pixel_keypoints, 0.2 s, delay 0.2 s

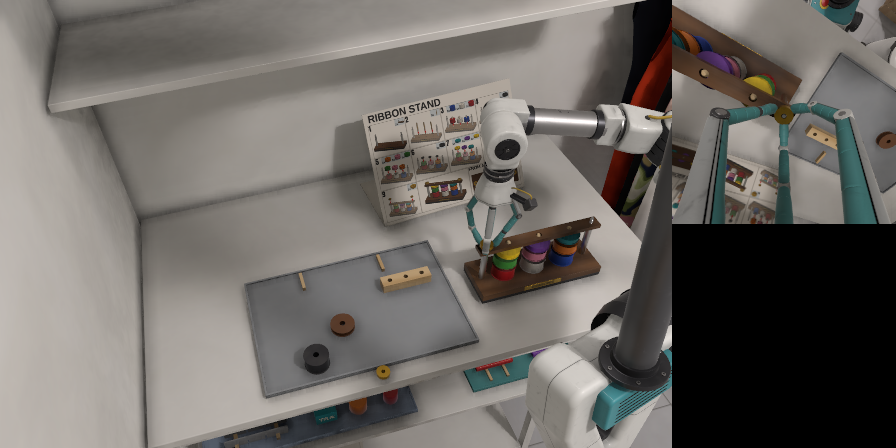R 338 45 1338, 7 71 70, -97 20 -11, 23, tips 0 -18 199, 15 9 199, -16 9 199. Base. Camera 1133, -7 -71 -70

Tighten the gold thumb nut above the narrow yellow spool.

R655468499658520503640533495t500497499i502501500m498501501 B500500500
